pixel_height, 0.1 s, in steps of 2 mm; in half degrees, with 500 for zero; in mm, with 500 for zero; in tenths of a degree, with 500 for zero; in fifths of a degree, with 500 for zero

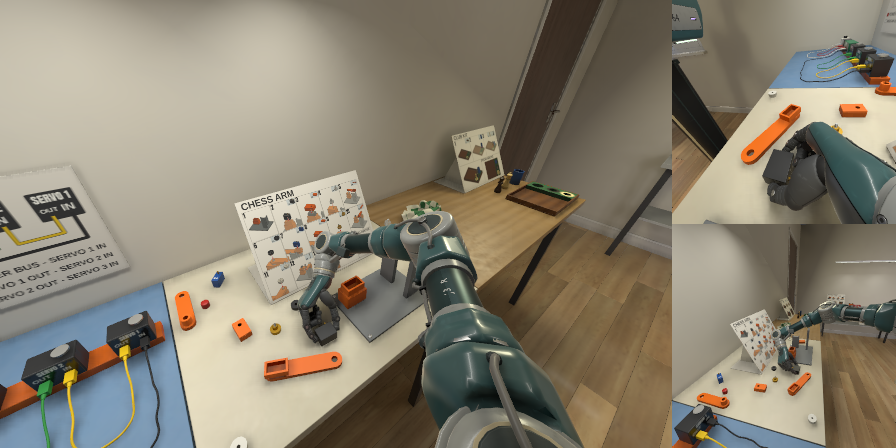R -28 572 388, 36 73 -58, -85 0 -53, 29, tips 15 16 124, 15 76 125, 6 43 73, -10 40 65, -21 39 59. Base. Head -44 33. Camera 1369, 0 54 84, 100 0 0

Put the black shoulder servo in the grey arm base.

R324331398500500500505t500497500i499504500m500500501r500500501l500500501 B500500500 E500500
